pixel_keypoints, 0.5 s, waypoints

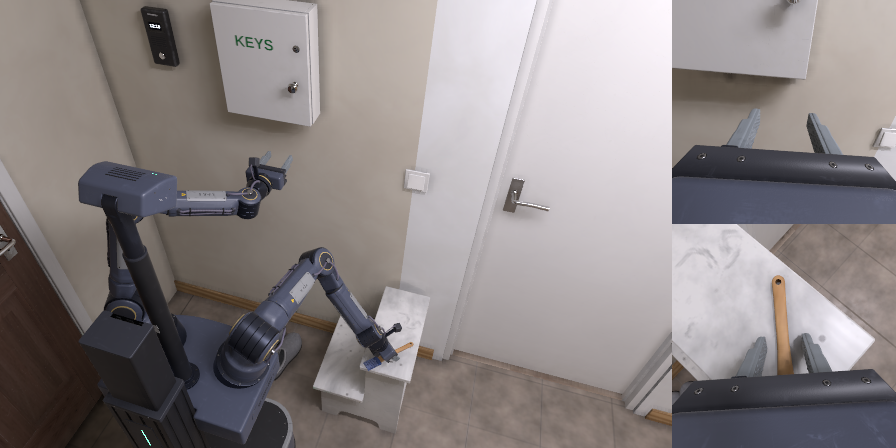R 208 476 1878, 44 46 77, 47 61 -64, 45. L -176 -204 1561, 31 -66 69, 95 22 -22, 60. Camera 2156, 0 -72 -69

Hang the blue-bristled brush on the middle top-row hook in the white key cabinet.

R543676500553687493557693508 L427435500
